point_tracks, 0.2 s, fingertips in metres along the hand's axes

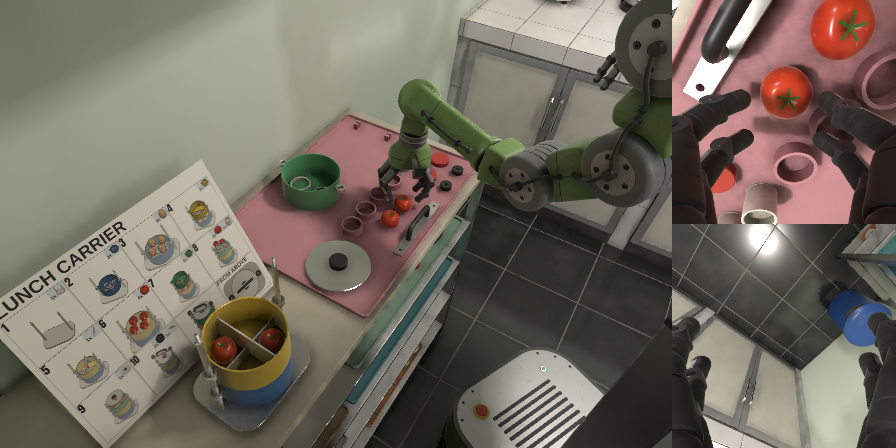R 726 -357 1261, 0 70 72, -99 8 -8, 126, tips 18 -74 147, 18 74 147, -18 74 147, -18 -74 147. L 159 -75 1209, -4 70 71, -100 2 -8, 51, tips 19 33 147, 18 -34 146, -18 -34 146, -18 34 146. Base. Camera 859, 0 -69 -72
0: (650.6, 31.9, 1.174)
1: (656.7, 77.1, 1.267)
2: (600.8, 80.4, 1.254)
3 thumb: (0.018, -0.074, 0.147)
4 index: (0.018, 0.074, 0.147)
5 middle: (-0.018, 0.074, 0.147)
6 ring: (-0.018, -0.074, 0.147)
10: (409.5, 150.7, 1.124)
11: (387.2, 191.4, 1.206)
12: (416.9, 191.1, 1.212)
13 thumb: (0.019, 0.033, 0.147)
14 index: (0.018, -0.034, 0.146)
15 middle: (-0.018, -0.034, 0.146)
16 ring: (-0.018, 0.034, 0.146)
base: (0.000, 0.000, 0.000)

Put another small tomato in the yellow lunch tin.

0: (650.7, 31.9, 1.174)
1: (656.8, 77.1, 1.266)
2: (600.9, 80.5, 1.254)
10: (409.3, 152.3, 1.126)
11: (386.9, 192.7, 1.209)
12: (416.7, 192.3, 1.214)
16 ring: (-0.018, 0.033, 0.146)
